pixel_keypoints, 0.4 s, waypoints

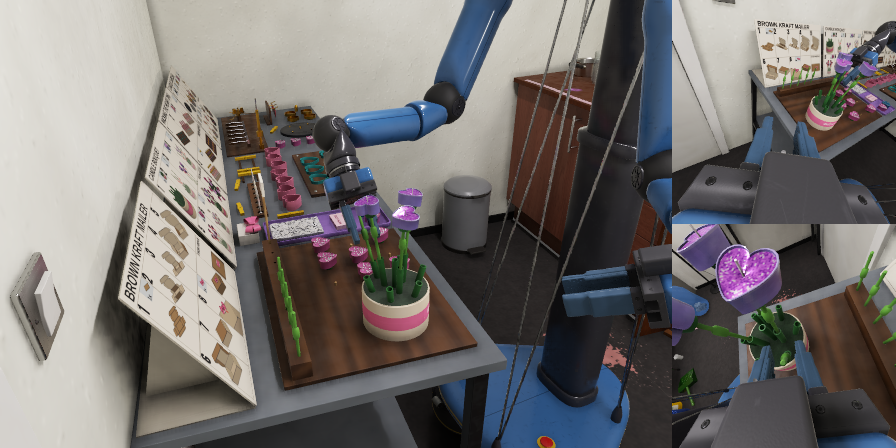R 57 19 967, 30 91 -28, -95 29 -6, 30. L 301 90 638, -86 19 48, 35 -47 81, 30. Base. Camera 660, -6 -88 -48

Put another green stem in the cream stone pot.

R502399516532474517508485518 L847586500 B500500500
